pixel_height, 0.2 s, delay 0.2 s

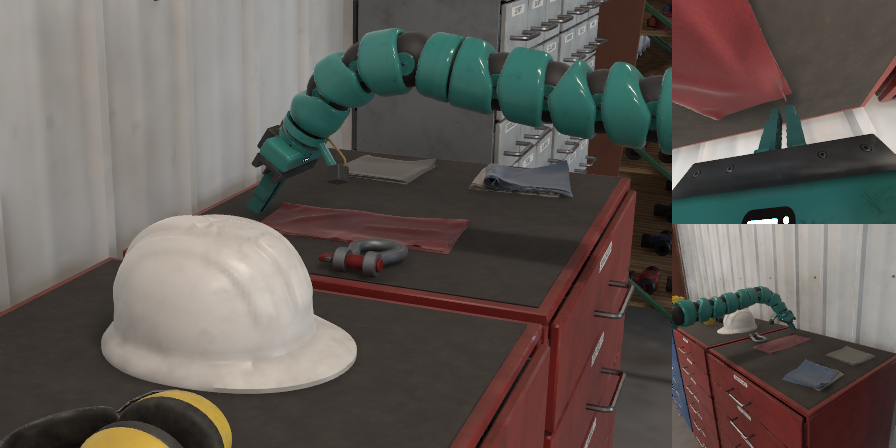R -111 417 1475, -49 83 26, -46 0 -89, 8. Camera 458, 0 29 96, 100 -1 0

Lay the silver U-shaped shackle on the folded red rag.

R259198047499500499502
